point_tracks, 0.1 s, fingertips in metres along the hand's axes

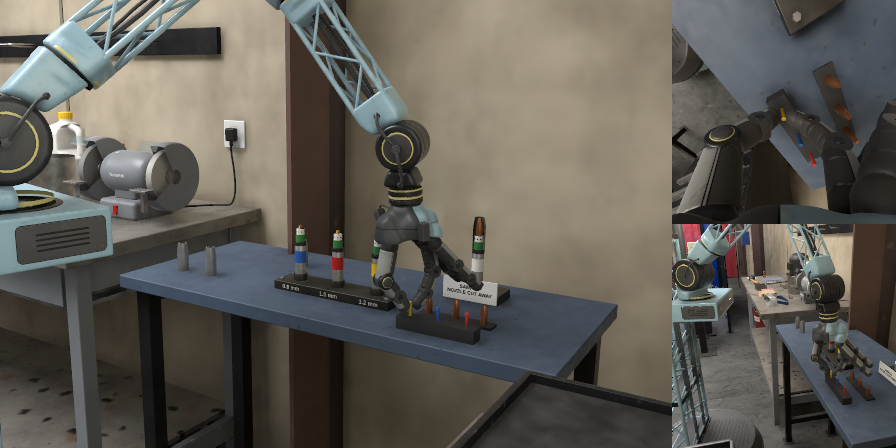R 134 134 1281, 7 97 24, 91 -16 39, 4, tips 0 -16 176, 30 123 158, 0 12 178, -30 122 159. Camera 449, 0 -98 -20
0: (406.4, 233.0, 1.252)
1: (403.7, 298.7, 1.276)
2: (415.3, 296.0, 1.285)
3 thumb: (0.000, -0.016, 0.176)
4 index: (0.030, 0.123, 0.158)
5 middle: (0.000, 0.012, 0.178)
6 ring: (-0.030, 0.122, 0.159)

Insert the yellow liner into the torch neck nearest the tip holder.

0: (406.7, 225.9, 1.250)
1: (405.0, 291.6, 1.274)
2: (414.6, 289.4, 1.282)
3 thumb: (0.000, -0.009, 0.173)
4 index: (0.030, 0.115, 0.164)
5 middle: (0.000, 0.000, 0.173)
6 ring: (-0.030, 0.115, 0.165)
